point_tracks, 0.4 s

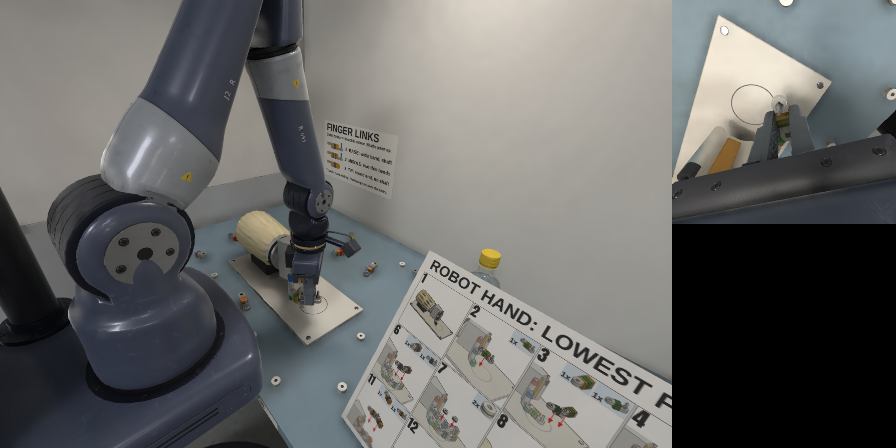R -54 149 635, -3 89 46, -6 46 -89, 15. Base. Camera 500, 3 -89 -46
0: (308.5, 245.2, 0.580)
1: (310.3, 289.0, 0.650)
2: (308.0, 300.1, 0.620)
base: (0.000, 0.000, 0.000)

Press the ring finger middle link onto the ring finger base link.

0: (308.5, 249.8, 0.583)
1: (309.8, 295.1, 0.648)
2: (308.5, 301.6, 0.630)
